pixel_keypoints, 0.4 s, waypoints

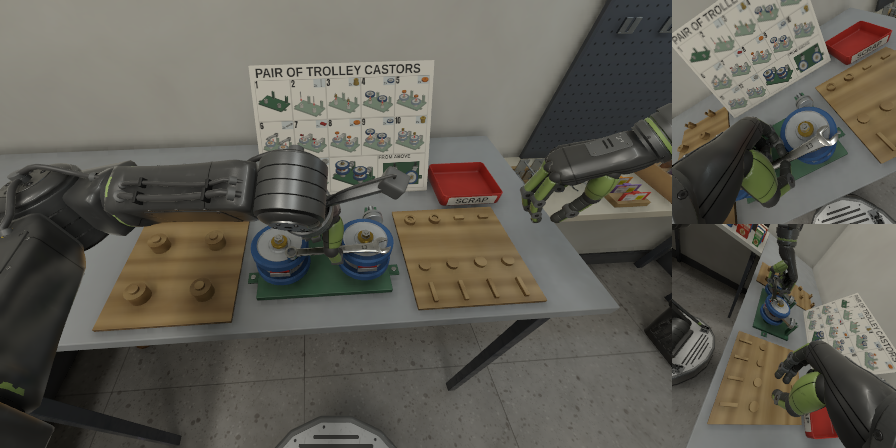R 337 -16 454, 0 66 75, -96 -20 18, 15, tips 15 32 124, 24 61 126, 6 62 125, -10 40 66, -21 39 60. L 2 47 474, 19 75 63, 7 63 -77, 1, tips 18 -35 107, 19 -56 107, 7 -45 62, -11 -44 56, -22 -42 51. Base. Head 0 48. Camera 494, 0 -67 -75

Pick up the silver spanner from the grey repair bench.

R760387500t500500500i500500500m500500500r500500500l500500500 L484459513501554507500537515t500504501i500496500m500500500r500500500l500500500 B500500500 E501499
